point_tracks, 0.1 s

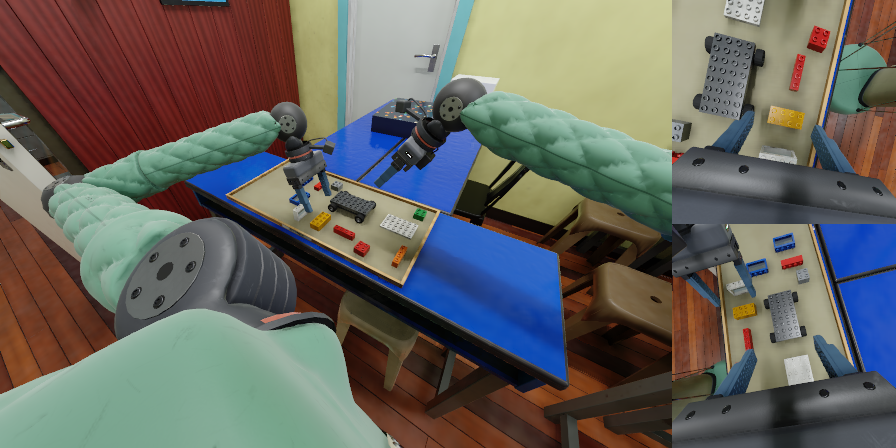R 132 -128 575, -44 42 79, 55 -56 61, 80. L -50 -69 632, 30 82 49, -55 57 -61, 80. Camera 1218, 0 -73 -68
0: (421.5, 139.7, 0.480)
1: (378.0, 182.0, 0.544)
2: (394.1, 165.2, 0.605)
10: (301.3, 157.8, 0.572)
11: (306.0, 208.0, 0.601)
12: (327.2, 190.2, 0.662)

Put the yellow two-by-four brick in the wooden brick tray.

0: (421.6, 139.6, 0.479)
1: (378.0, 181.9, 0.544)
2: (394.2, 165.2, 0.605)
10: (299.5, 146.0, 0.567)
11: (305.0, 197.2, 0.595)
12: (326.5, 180.2, 0.656)
